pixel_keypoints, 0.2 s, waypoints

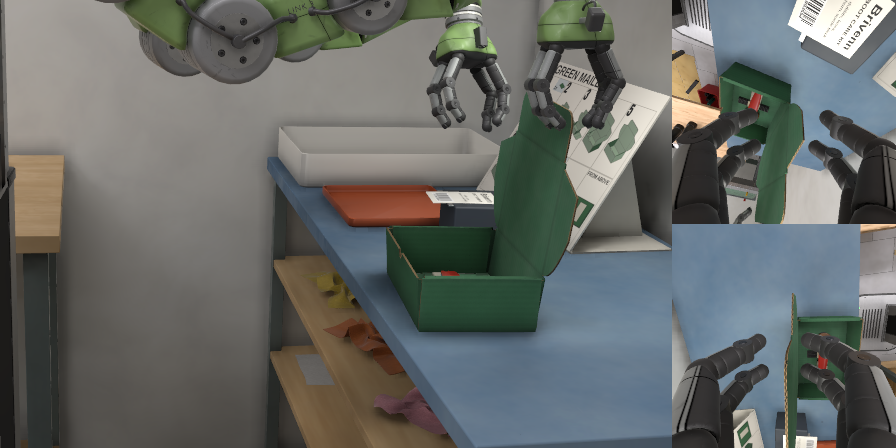R 308 -137 1448, 2 99 13, -99 4 -12, 34, tips 18 -25 147, 18 25 146, -18 26 146, -18 -25 146. L 212 -166 1758, 5 98 -18, 87 4 48, 62, tips 19 44 147, 18 -35 147, -18 -33 147, -18 36 147. Base. Camera 531, 5 -96 -27

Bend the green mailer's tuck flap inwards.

R728200522745336522709338522i500500500m500500500r500500500 L644225502667334492628327502t500490500i500505500m500505500r500494500 B500500500
